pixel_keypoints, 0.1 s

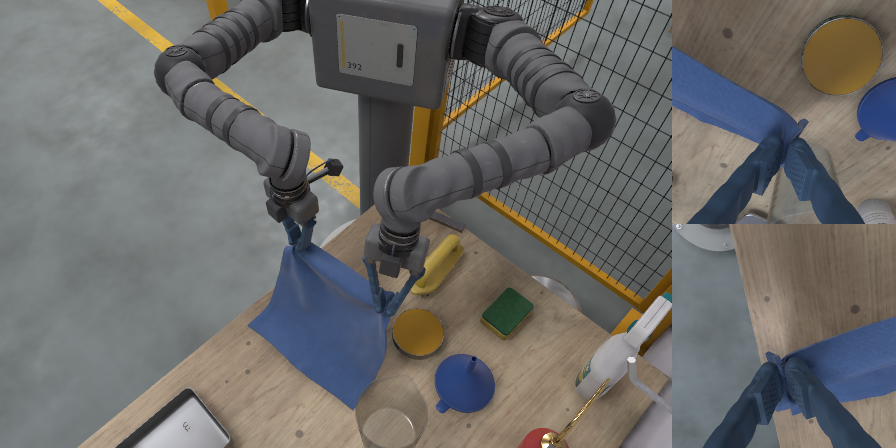R -71 32 1100, 5 58 81, 68 58 -45, 4. L 90 145 1007, -6 76 65, 94 25 -21, 3. Camera 1086, -5 -57 -82

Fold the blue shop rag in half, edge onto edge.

R458426458460481463470494460 L568500460561584460552579458
